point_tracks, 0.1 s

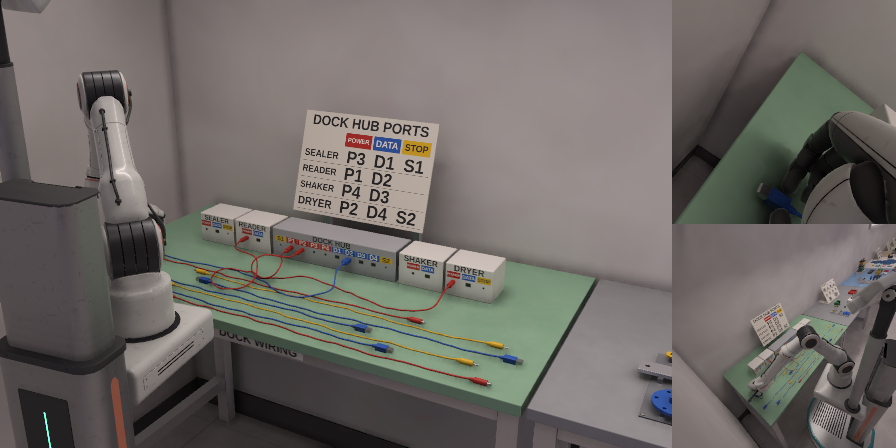R -576 77 2196, 1 94 35, 50 -30 81, 8, tips 24 46 155, 25 88 157, 9 62 105, -14 57 94, -30 55 85. Base. Camera 831, -1 -94 -35
0: (136.1, 210.7, 2.154)
1: (136.8, 250.5, 2.185)
2: (143.5, 247.4, 2.207)
3: (0.024, 0.046, 0.155)
4: (0.025, 0.088, 0.157)
5: (0.009, 0.062, 0.105)
6: (-0.014, 0.057, 0.094)
7: (-0.030, 0.055, 0.085)
base: (0.000, 0.000, 0.000)

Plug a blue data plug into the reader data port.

0: (136.1, 210.6, 2.154)
1: (137.7, 250.0, 2.188)
2: (142.6, 247.8, 2.204)
3: (0.024, 0.051, 0.155)
4: (0.026, 0.082, 0.157)
5: (0.009, 0.062, 0.104)
7: (-0.030, 0.056, 0.085)
